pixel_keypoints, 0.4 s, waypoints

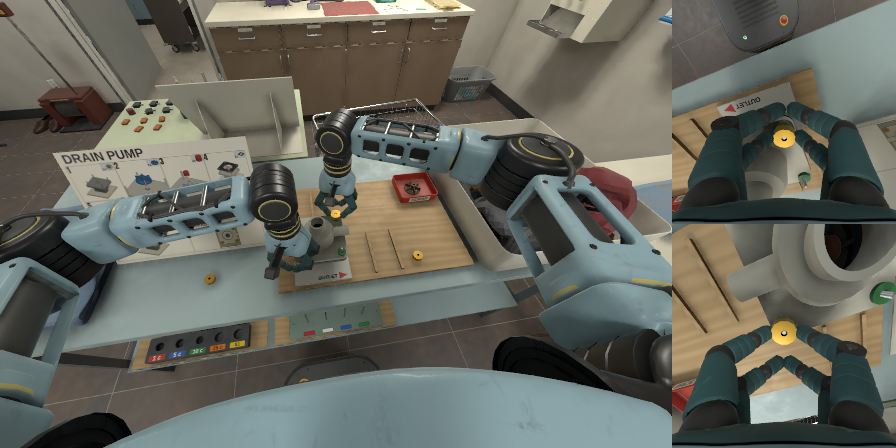R 3 -43 600, 0 58 82, -98 -16 11, 21, tips 18 -18 131, 19 19 130, -19 6 126, -19 -7 126. L -92 84 510, 0 58 81, -98 -16 11, 0, tips 19 10 128, 19 -6 126, -19 -18 130, -19 19 131. Base. Head -9 54. Camera 582, 0 -58 -82

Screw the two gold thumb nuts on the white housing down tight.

R506430485507486479504475496t501513496i500484495m500497498r500503499 L443501517453541519454550509t500499500i500500500m500514495r500485495
